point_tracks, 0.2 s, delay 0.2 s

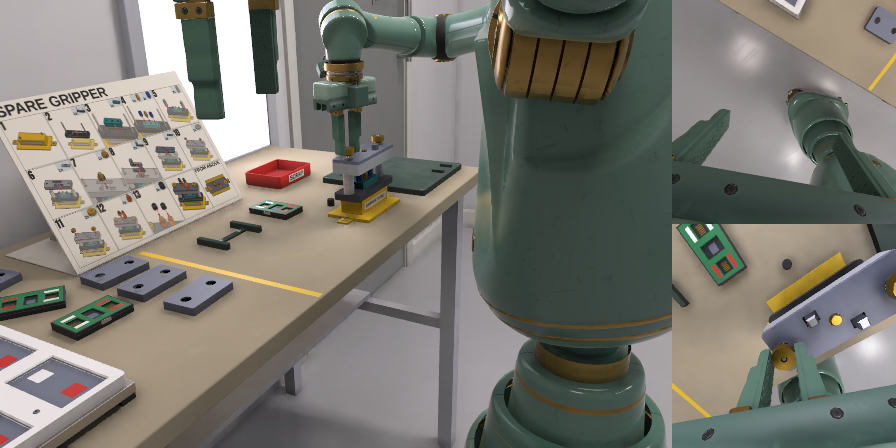R 21 -141 1136, 4 93 35, 77 -26 59, 23. L -80 -113 526, 4 93 35, 26 -35 90, 110. Base. Camera 400, -4 -93 -35
0: (343.8, 79.0, 1.094)
1: (337.3, 147.9, 1.124)
2: (355.2, 143.6, 1.149)
10: (225.2, -66.2, 0.484)
11: (267.5, 78.7, 0.585)
12: (205.6, 103.5, 0.468)
base: (0.000, 0.000, 0.000)

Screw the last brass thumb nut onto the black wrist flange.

0: (343.6, 79.8, 1.095)
1: (337.0, 147.0, 1.136)
2: (355.2, 146.0, 1.138)
10: (225.5, -66.3, 0.484)
11: (267.7, 78.6, 0.585)
12: (205.9, 103.4, 0.468)
